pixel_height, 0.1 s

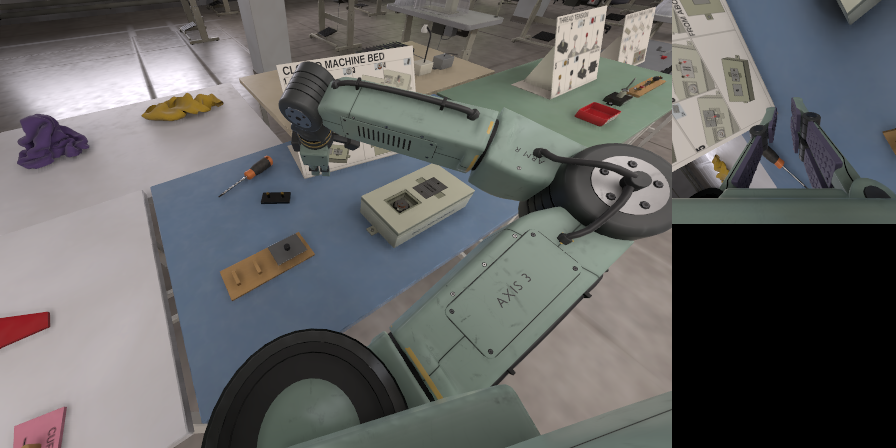R -37 372 491, 1 87 50, -8 50 -86, 18. Base. Head -13 51. Camera 492, 0 77 63, 100 0 0

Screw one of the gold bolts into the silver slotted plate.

R302167111478459483500 B500500500 E500500
